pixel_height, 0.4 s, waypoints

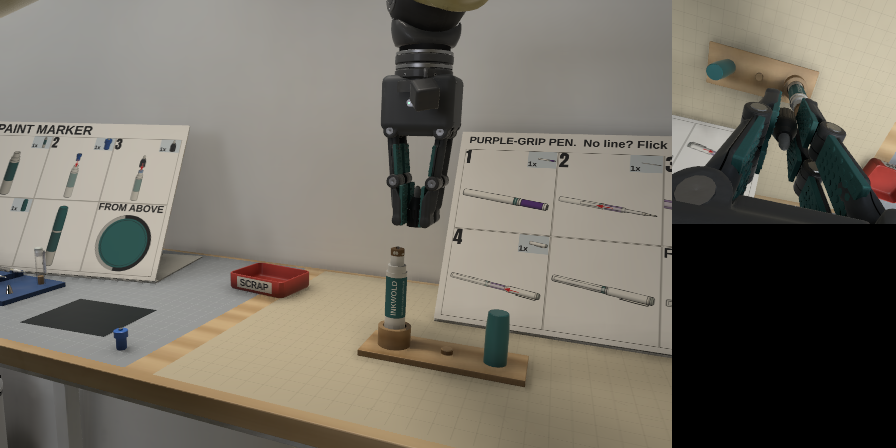R 95 91 610, 0 100 0, -91 0 41, 18. Camera 269, 0 18 98, 100 -2 0

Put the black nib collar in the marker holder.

R428209177500535500483
